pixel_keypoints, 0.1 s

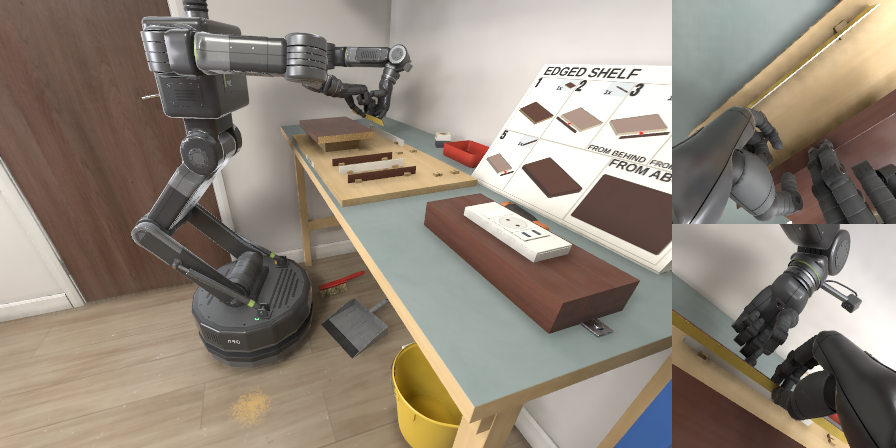R 105 -404 1087, 49 69 53, 81 -59 2, 0, tips 15 40 124, 23 53 125, 6 52 126, -10 43 56, -22 42 51. L 110 -423 1129, -86 50 -2, -42 -73 -54, 18, tips 17 -24 106, 17 -70 108, 7 -43 74, -10 -40 66, -22 -39 60. Base. Camera 1147, -3 -87 -49

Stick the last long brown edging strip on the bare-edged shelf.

R512287499525336499530331499t500509497i499495498m500494497r500500500l500500500 L555308498525323496530341501t500500500i499500500m500500499r500500500l500500500 B500500500
